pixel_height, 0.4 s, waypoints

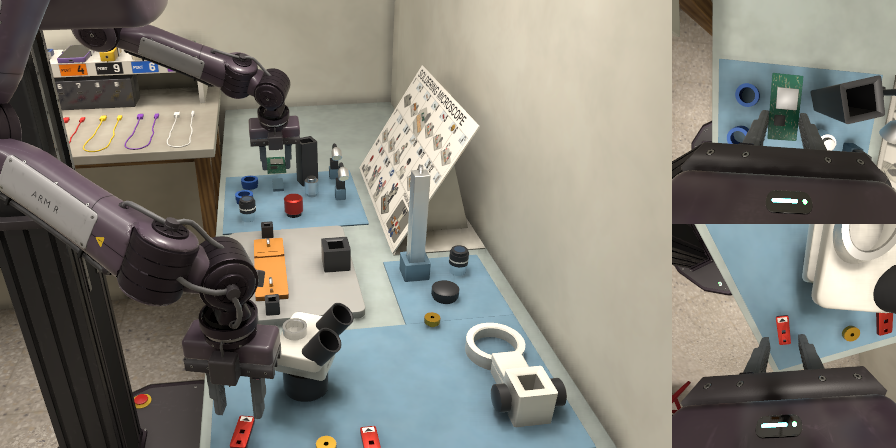R -131 599 584, 0 100 0, 99 0 -14, 40. L -145 585 1330, -4 95 30, 99 0 13, 43. Base. Camera 655, 0 49 87, 100 1 0

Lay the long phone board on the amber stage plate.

R238404056 L273160105500500500494 B500500500
